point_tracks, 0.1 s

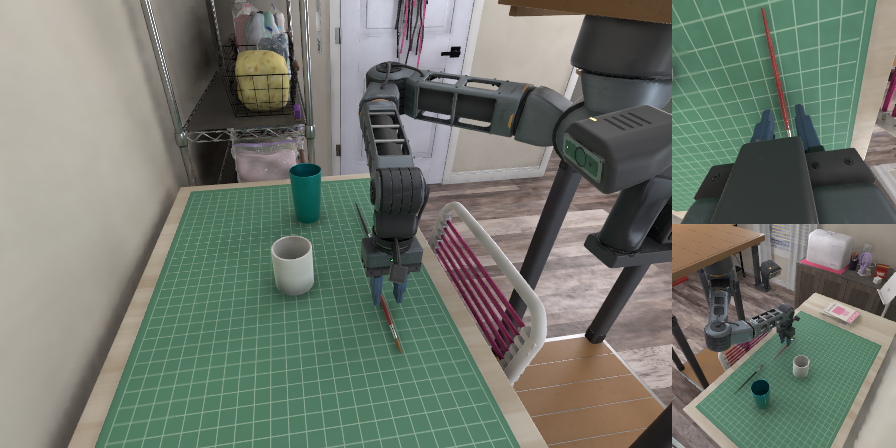R 96 133 675, 1 82 57, 99 -9 12, 32. Camera 535, -1 -82 -57
0: (391.0, 243.4, 0.607)
1: (372.4, 295.5, 0.672)
2: (399.2, 292.4, 0.678)

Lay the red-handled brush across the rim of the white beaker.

0: (389.7, 253.0, 0.617)
1: (373.7, 303.3, 0.682)
2: (396.0, 300.6, 0.687)
